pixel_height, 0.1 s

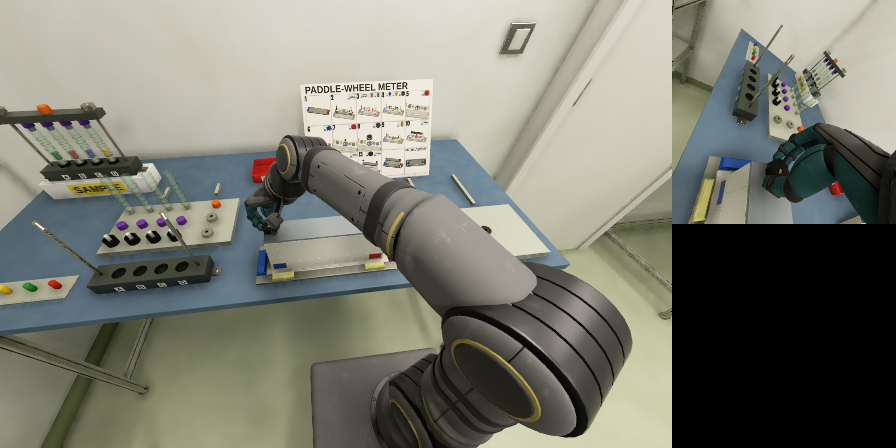R -144 390 356, 1 100 0, -88 1 48, 21, tips 15 22 104, 20 55 106, 5 57 105. Base. Head -7 47. Camera 530, 0 73 68, 100 0 0

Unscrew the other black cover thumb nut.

R267225140500431501485t497518495i498489497m500491497 B500500500
